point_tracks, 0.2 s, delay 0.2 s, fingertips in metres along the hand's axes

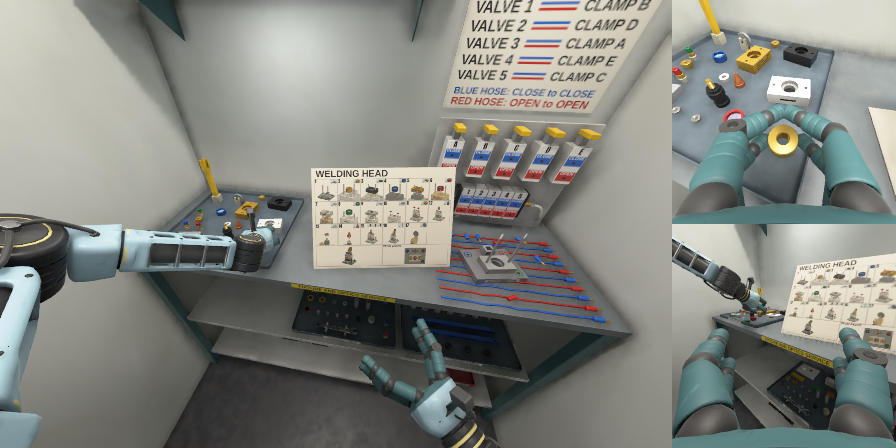R 113 233 446, -51 -59 63, 86 -32 40, 112, tips 19 -66 131, 19 66 131, -19 66 131, -19 -66 131. L -230 34 729, -17 -14 98, 98 -12 15, 0, tips 19 5 130, 19 -5 130, -19 -23 131, -19 21 130. Base. Camera 1412, 0 -78 -62
0: (445.5, 415.9, 0.371)
1: (366.4, 365.7, 0.420)
2: (419.3, 328.8, 0.473)
3 thumb: (0.019, -0.066, 0.131)
4 index: (0.019, 0.066, 0.131)
5 middle: (-0.019, 0.066, 0.131)
6 ring: (-0.019, -0.066, 0.131)
10: (254.2, 242.2, 0.612)
11: (264.1, 233.5, 0.730)
12: (257.5, 234.3, 0.727)
13 thumb: (0.019, 0.005, 0.130)
14 index: (0.019, -0.005, 0.130)
15 middle: (-0.019, -0.023, 0.131)
16 ring: (-0.019, 0.021, 0.130)
base: (0.000, 0.000, 0.000)

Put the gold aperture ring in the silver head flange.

0: (445.5, 416.1, 0.371)
1: (366.5, 365.8, 0.420)
2: (419.3, 328.9, 0.472)
10: (256.0, 242.8, 0.562)
11: (272.0, 233.3, 0.681)
12: (265.0, 233.4, 0.680)
13 thumb: (0.019, -0.014, 0.119)
14 index: (0.019, 0.023, 0.111)
15 middle: (-0.019, 0.008, 0.117)
16 ring: (-0.019, -0.009, 0.116)
